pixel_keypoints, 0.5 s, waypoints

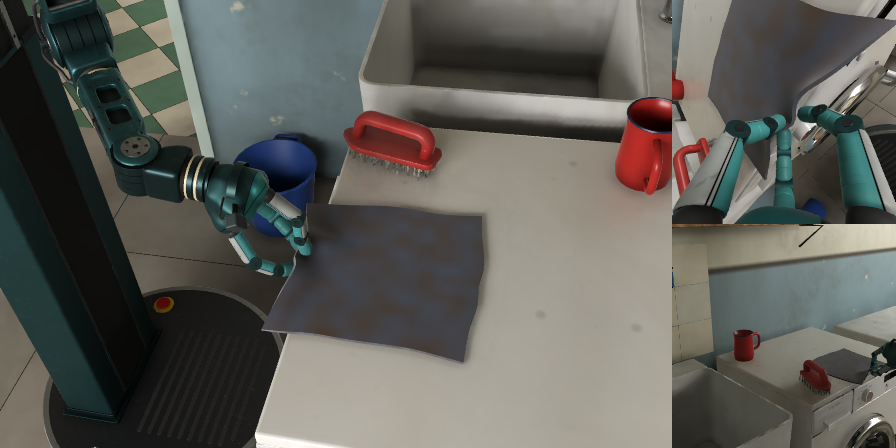R -50 34 1083, 70 60 38, -67 39 63, 15, tips 0 -7 151, 24 14 153, -11 7 151. Camera 807, -7 -71 -70

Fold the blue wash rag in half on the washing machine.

R398455500467531504458539496t500506497i500500500m513493494
